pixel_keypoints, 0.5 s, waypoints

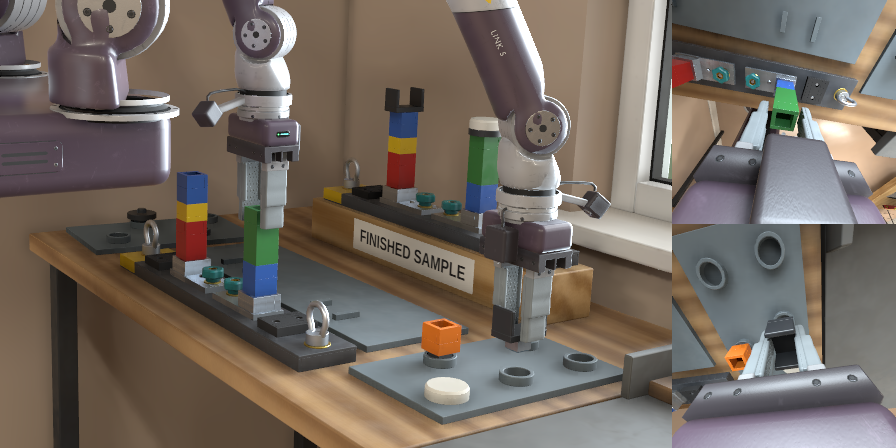R 203 111 1238, -3 98 22, 56 20 -81, 32. L -94 -12 1397, -4 97 22, 56 20 -81, 44. Base. Camera 448, 4 -97 -22

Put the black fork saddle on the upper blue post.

R691423493676579483688586504 L425298501435448501410435501 B500500500
